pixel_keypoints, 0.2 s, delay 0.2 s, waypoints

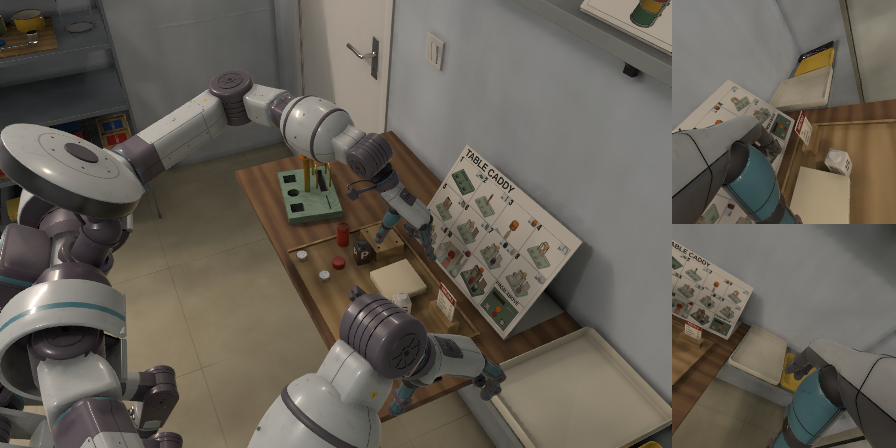R 162 264 879, 0 74 67, 96 -19 21, 119, tips 21 -14 152, 30 130 154, 6 130 155. L 174 55 1391, 1 74 67, -91 -28 32, 82, tips 22 14 152, 22 -124 155, 9 -54 93. Camera 1122, 0 -74 -67

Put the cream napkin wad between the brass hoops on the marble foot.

R614685499t500500500m500500500 L572488507552528513585556500t500500500i500495498m500500500
